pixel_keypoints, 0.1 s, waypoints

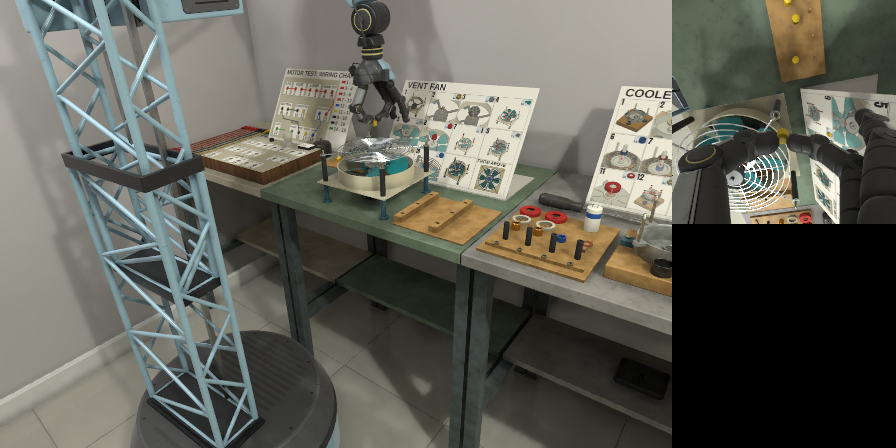R 114 -304 1346, 8 89 45, 83 -30 47, 8, tips 0 -18 158, 30 97 176, 0 13 159, -30 95 176. Camera 1322, -8 -89 -45

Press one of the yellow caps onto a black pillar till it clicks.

R582284414579353418584351415t500504499i500498501m500494497r500500500
